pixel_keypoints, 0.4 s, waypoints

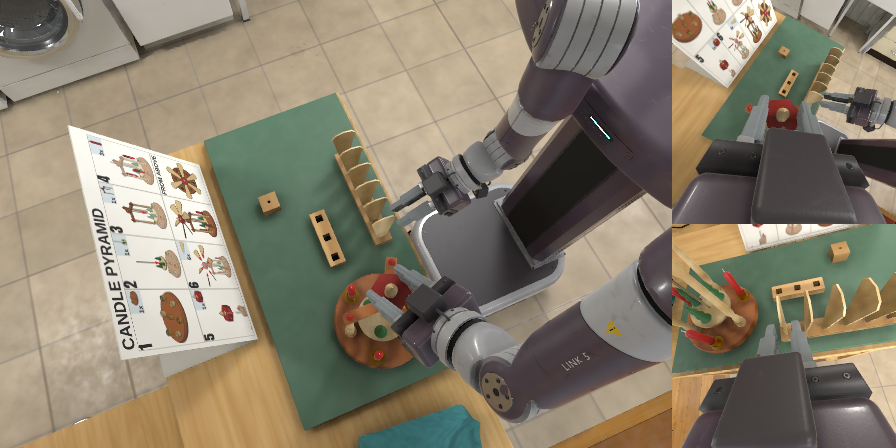R 124 -20 875, -72 49 48, -37 -87 33, 21. L 76 89 641, -48 -30 82, 74 -64 20, 43. Camera 932, -4 -35 -94

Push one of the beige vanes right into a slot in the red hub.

R607443511560507510551479510 L613658500
